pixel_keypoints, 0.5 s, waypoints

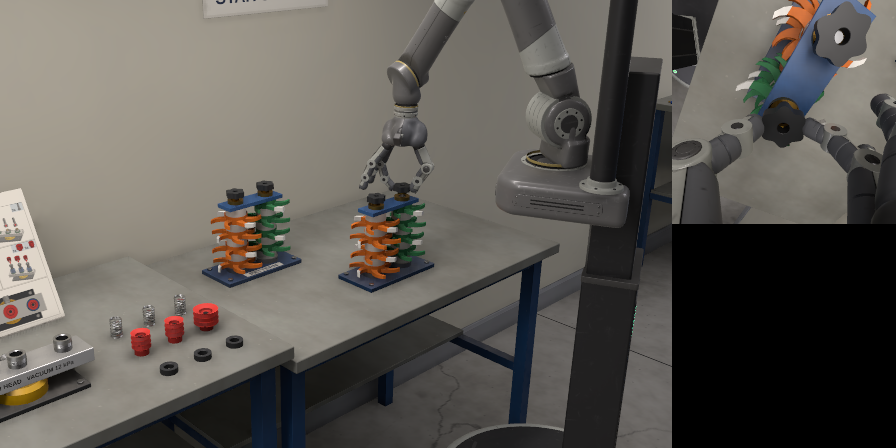R 170 -104 2180, -2 94 34, -95 -13 30, 36, tips 0 -31 175, 30 94 176, 0 28 178, -30 95 177. Base. Camera 903, 1 -94 -35

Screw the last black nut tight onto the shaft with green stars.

R567370499572440499557436500t500525491i500501500m500463483r500500500 B500500500
